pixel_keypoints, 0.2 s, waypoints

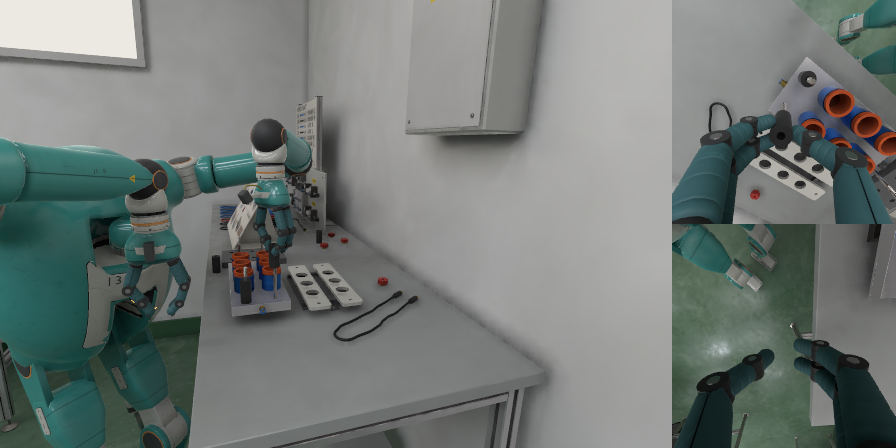R -326 153 657, 1 98 22, 95 -7 30, 21, tips 0 -19 146, 12 19 147, -12 18 147. L -137 49 776, 0 98 20, -78 -12 62, 14, tips 0 15 145, 12 -17 146, -12 -15 146. Base. Camera 390, 2 -98 -22

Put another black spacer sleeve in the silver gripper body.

R318528500t500500500i500500500m500500500 L435466507434546501440547512t500488495i500511496m500508497 B500500500
